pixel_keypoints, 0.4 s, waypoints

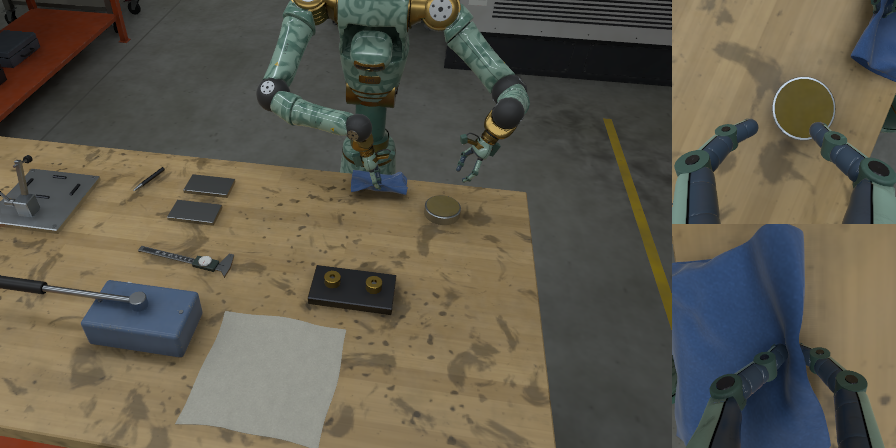R 112 -103 1486, 34 74 58, -18 65 -74, 0, tips 0 -3 97, 0 8 97. L 294 -118 1338, -47 71 52, -18 -65 74, 30, tips 0 21 96, 0 -20 96. Camera 1829, 0 -75 -67

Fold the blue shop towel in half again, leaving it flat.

R524414466538468466537473470t500516490i500477487 L655362500620413502628434498t500500500i500499500
